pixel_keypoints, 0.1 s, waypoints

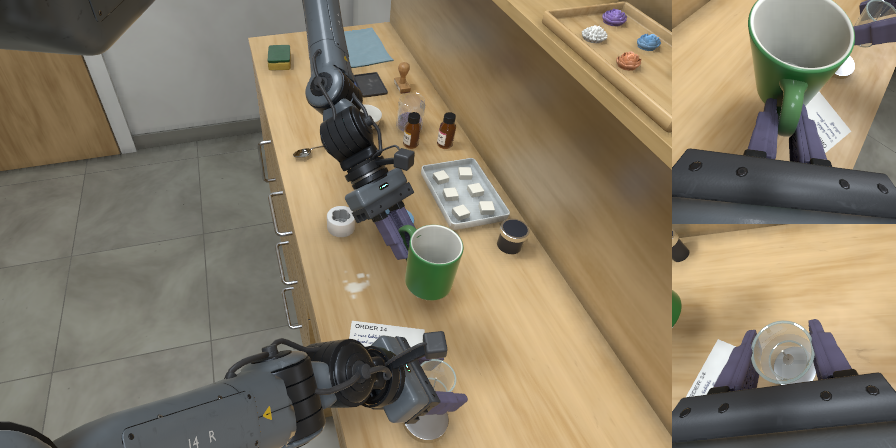R 146 216 695, 71 25 66, 37 67 -64, 53. L 115 39 828, 47 88 8, -78 46 -42, 18. Base. Camera 1522, -1 -69 -72

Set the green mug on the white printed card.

R548736514594715505614767522 L524452491553555494562546485 B500501500
